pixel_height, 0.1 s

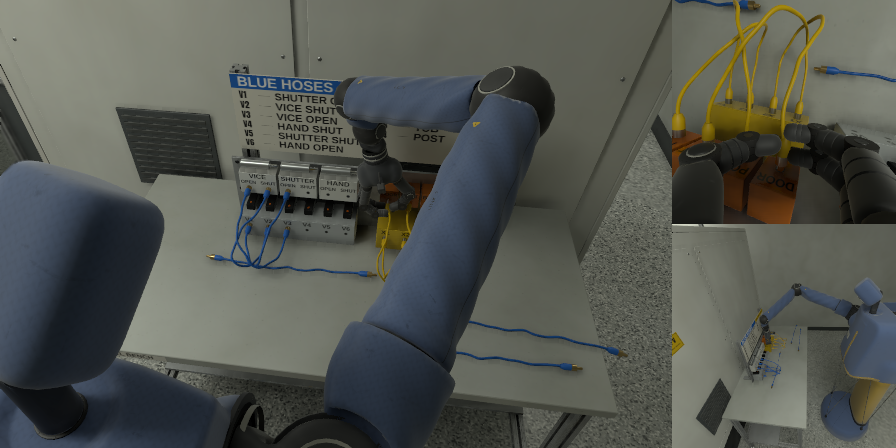R 141 928 982, 24 97 -2, -97 24 3, 4, tips 0 -15 157, 15 8 160, -15 15 160. Base. Camera 1073, 0 71 71, 100 0 0

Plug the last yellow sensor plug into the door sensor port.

R388209144500500500496t500518489i500484490m500483491 B500500500
